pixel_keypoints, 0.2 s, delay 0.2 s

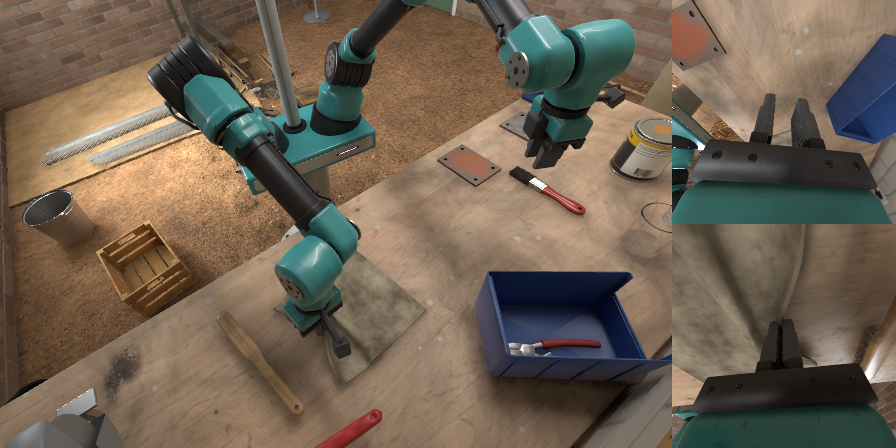R -37 199 674, 4 66 75, -75 51 -41, 3. L 386 -128 639, 11 62 78, 10 77 -63, 23. Camera 680, -11 -62 -78

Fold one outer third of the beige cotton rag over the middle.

R501566531496625506485635494 L729311500
